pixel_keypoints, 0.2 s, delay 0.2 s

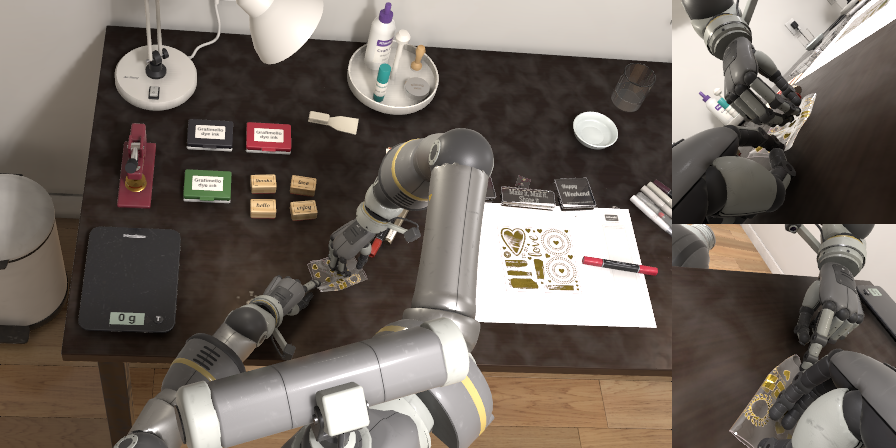R 31 85 1878, 2 56 83, -87 42 -26, 15, tips 13 24 104, 17 51 105, 3 52 105, -11 47 102, -24 49 92. L -74 152 1851, 9 27 96, -55 82 -17, 0, tips 27 -65 80, 24 -94 101, 5 -33 54, -8 -32 50, -18 -32 46. Camera 2360, 12 -56 -82

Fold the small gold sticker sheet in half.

R518509500526556501504571497t500494500i500510501m500508501r500514500l501513500 L451599501457626501463613501t500500500i500503502m499500500r500500500l500501501
